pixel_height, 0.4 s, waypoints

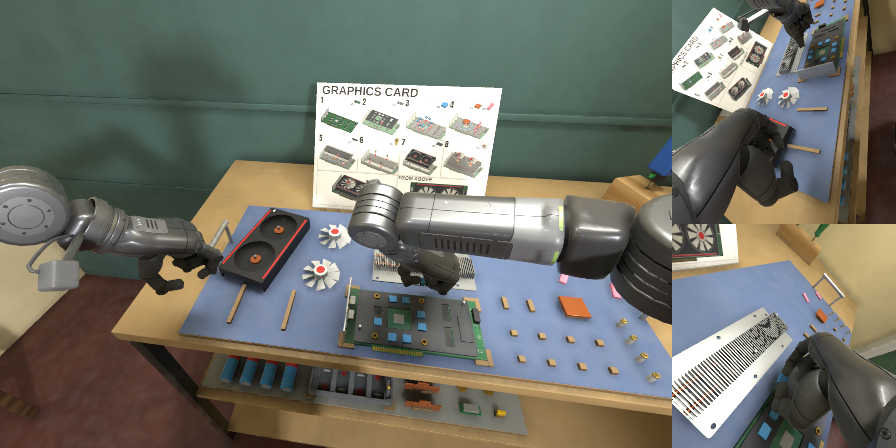R 154 472 345, 1 100 1, 99 -1 13, 3, tips 18 33 106, 18 58 108, 6 45 63, -10 42 56, -22 42 51. L -233 393 296, 0 100 0, -85 0 -53, 10, tips 17 -29 107, 18 -65 108, 7 -43 74, -10 -40 66, -22 -39 60. Base. Camera 515, -1 68 74, 100 2 0

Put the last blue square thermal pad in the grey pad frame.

R379304035499530501497t501505498i501494497m500500500r500500500l501500501 L192281122500500500501t500500500i500500500m500500500r500500499l501500499 B500500500
